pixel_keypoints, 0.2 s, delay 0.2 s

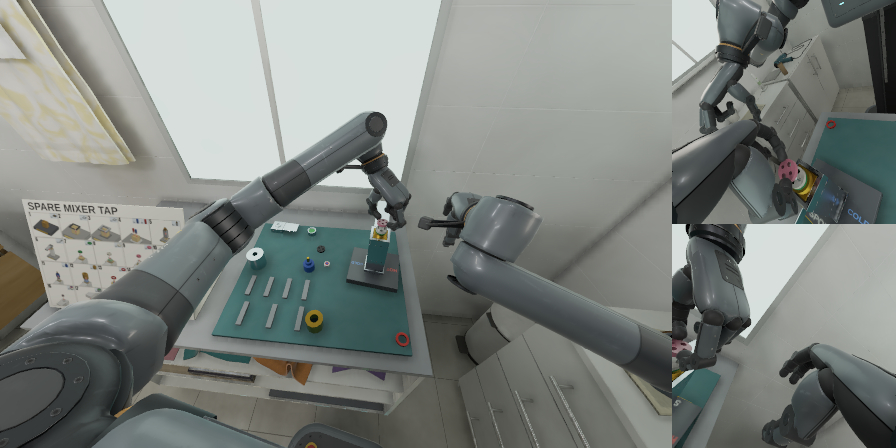R 263 5 518, 12 49 86, 34 -84 43, 65, tips 17 6 123, 27 87 125, 6 88 124, -13 41 67. L 126 -4 575, 0 74 67, -75 -44 49, 12, tips 17 -26 108, 26 -64 109, 6 -45 64, -14 -42 56. Base. Head 15 43. Camera 598, 0 -74 -68

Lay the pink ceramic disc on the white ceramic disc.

R632456500610528497614478503t500500500i500500500m500500500r500500499 L555439491544493496551499507t500495498i499507497m500500500r500501500 B500500500
